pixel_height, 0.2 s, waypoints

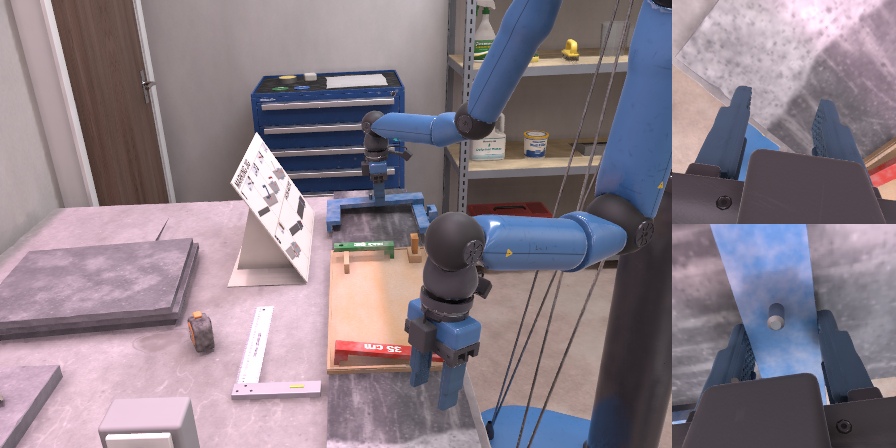R 98 633 1575, 4 100 0, 0 0 100, 48. L 111 547 640, -11 99 -5, -55 -1 83, 48. Base. Camera 689, -2 41 91, 100 5 0

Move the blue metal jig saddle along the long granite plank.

R380197058498500500490 L433387142500500500500 B500500500
